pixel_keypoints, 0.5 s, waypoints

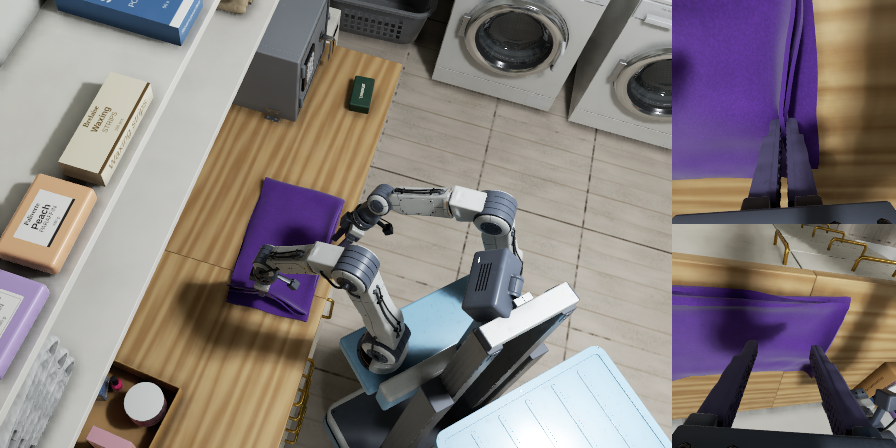R -6 62 2036, -51 51 69, -15 73 -66, 56. L -209 191 2072, -15 40 90, -28 86 -43, 4. Camera 2822, 8 -47 -88

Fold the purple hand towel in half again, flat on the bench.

R520499500 L429584503425608504427600502
